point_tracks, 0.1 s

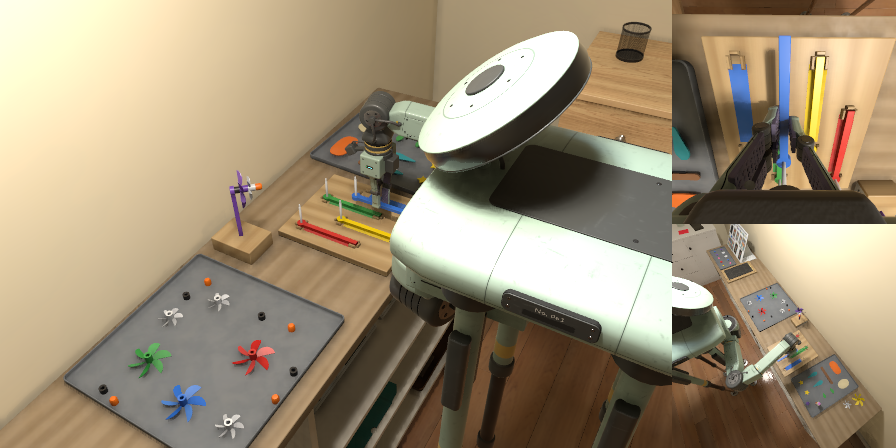R 105 -61 1539, 5 76 64, -53 57 -63, 11. Base. Camera 1041, -5 -76 -65
0: (377.3, 157.4, 1.462)
1: (380.8, 194.7, 1.549)
2: (374.7, 201.6, 1.530)
base: (0.000, 0.000, 0.000)

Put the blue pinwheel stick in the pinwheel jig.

0: (383.2, 149.1, 1.505)
1: (385.2, 186.6, 1.589)
2: (381.4, 190.9, 1.577)
